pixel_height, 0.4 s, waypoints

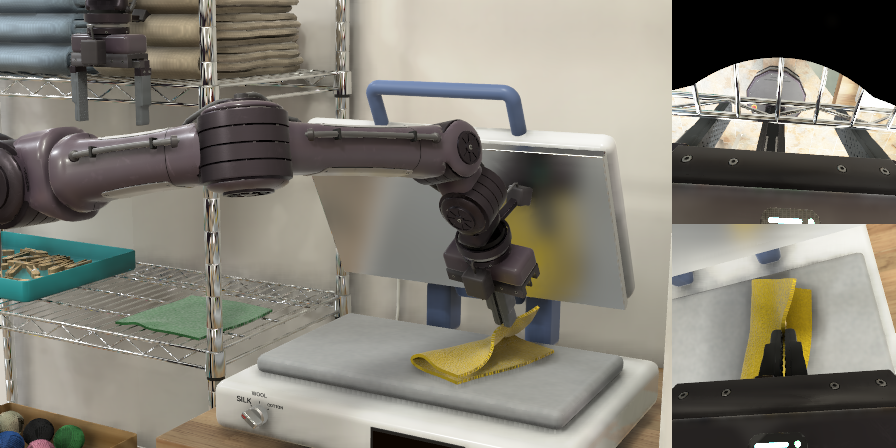R 224 412 1444, 28 84 47, 79 8 -60, 3. L -340 169 1693, 0 100 0, 86 0 -51, 110. Camera 578, 0 20 98, 100 0 0

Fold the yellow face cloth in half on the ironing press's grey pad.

R513338136496513492498 L111114408
